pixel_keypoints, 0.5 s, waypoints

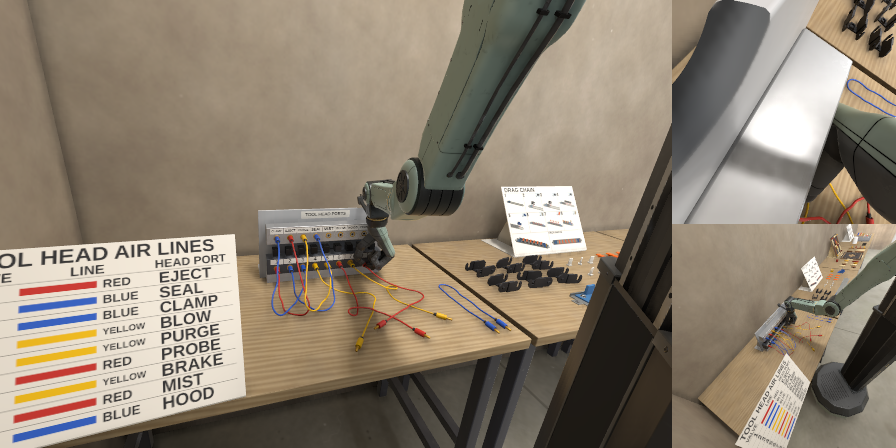R 88 141 989, -56 80 23, 81 46 36, 0, tips 22 43 128, 25 68 130, 8 54 76, -13 52 68. Base. Camera 491, 6 -94 -32

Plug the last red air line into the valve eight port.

R545517509521558510526561509t504518490i504481489m500500500r500500500 B500500500
